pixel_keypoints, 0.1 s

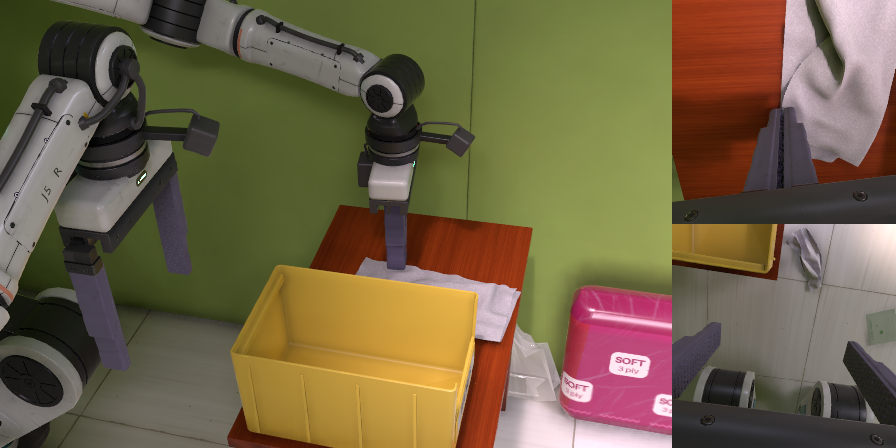R -182 80 845, 6 80 59, -28 58 -76, 128. L 82 45 1179, 6 80 59, -17 59 -79, 2. Camera 1107, -6 -80 -59

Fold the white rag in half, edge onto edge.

L556436499558552501559540498
